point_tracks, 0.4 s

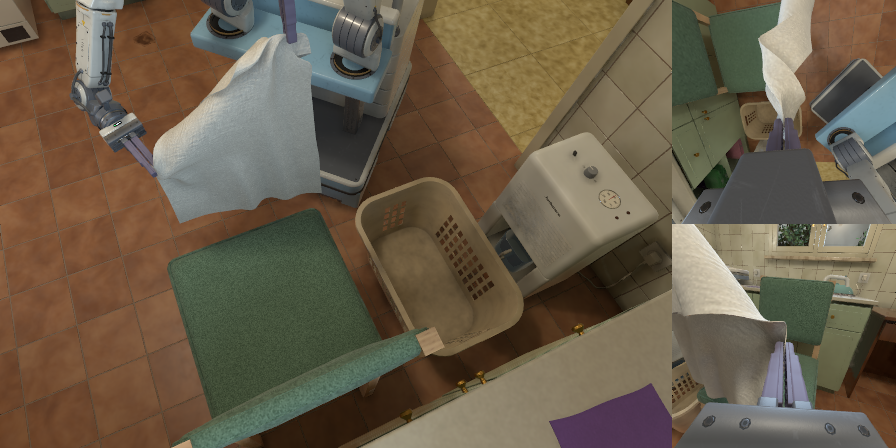R -384 -116 938, 67 71 -22, -74 59 -32, 2. L -79 -329 762, 1 55 84, -41 -76 50, 2. Camera 1606, 4 -44 -90
0: (121.9, 130.7, 0.964)
1: (158.1, 165.5, 0.941)
2: (149.1, 171.3, 0.934)
10: (281.0, -40.4, 0.661)
11: (286.7, 28.8, 0.768)
12: (291.4, 35.9, 0.756)

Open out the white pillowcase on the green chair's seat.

0: (121.8, 130.7, 0.964)
1: (157.7, 165.9, 0.941)
2: (149.4, 171.2, 0.934)
10: (281.2, -40.9, 0.661)
11: (287.1, 28.9, 0.766)
12: (291.3, 35.2, 0.756)
